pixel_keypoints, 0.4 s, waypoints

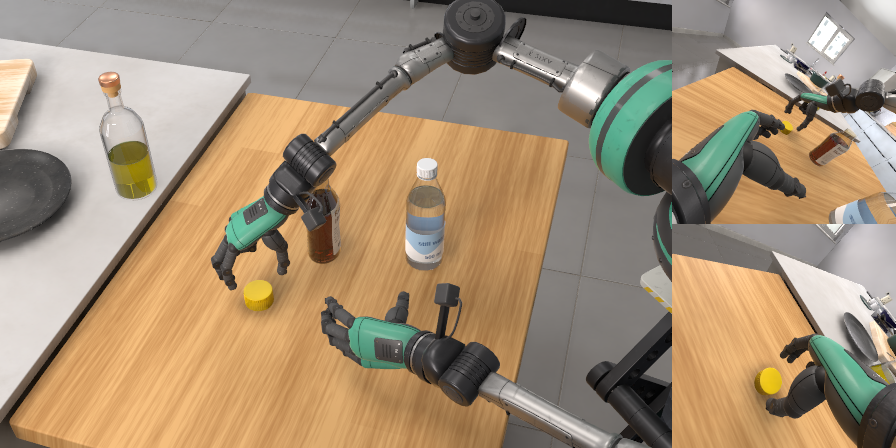R -128 79 1369, 4 74 68, -97 20 -15, 67, tips 15 6 124, 24 88 126, 6 88 125, -10 40 66, -22 39 60. L 45 114 1240, -8 -37 93, 99 -11 5, 92, tips 15 7 125, 21 -100 126, 4 -100 125, -13 -101 122, -28 -101 104. Camera 1028, -5 -75 -66

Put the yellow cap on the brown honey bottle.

R413521518447592517395609517t500500500i500500499m500500499r500500500l500500500 L541676500566609500493622500t500500500i500500499r500500500l500500500
